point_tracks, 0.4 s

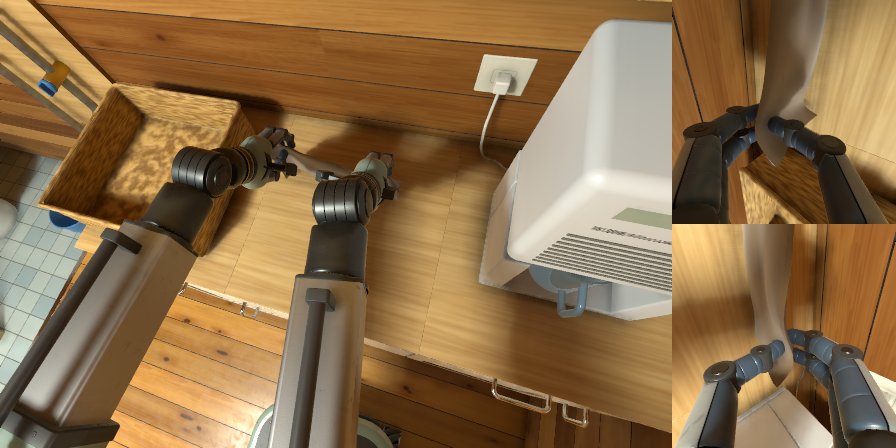R 83 -86 642, 31 -26 92, 15 -94 -31, 1, tips 0 -7 142, 12 10 146, -12 12 146. L -105 -133 691, 31 -26 92, -15 94 31, 1, tips 0 -8 140, 12 -27 146, -12 -25 145. Camera 705, -15 -36 -92
0: (365.0, 187.3, 0.532)
1: (378.5, 182.4, 0.646)
2: (380.7, 171.2, 0.639)
3: (0.000, -0.007, 0.142)
4: (0.012, 0.010, 0.146)
5: (-0.012, 0.012, 0.146)
10: (250.5, 162.5, 0.581)
11: (281.8, 161.9, 0.695)
12: (282.9, 151.5, 0.688)
13: (0.000, -0.008, 0.140)
14: (0.012, -0.027, 0.146)
15: (-0.012, -0.025, 0.145)

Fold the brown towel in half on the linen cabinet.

0: (357.3, 234.5, 0.566)
1: (373.1, 213.4, 0.674)
2: (374.7, 203.9, 0.665)
3: (0.000, 0.007, 0.135)
4: (0.012, -0.005, 0.139)
5: (-0.012, -0.005, 0.139)
10: (249.8, 207.7, 0.616)
11: (280.8, 191.9, 0.724)
12: (281.1, 182.9, 0.715)
13: (0.000, -0.018, 0.133)
14: (0.012, -0.012, 0.142)
15: (-0.012, -0.011, 0.141)
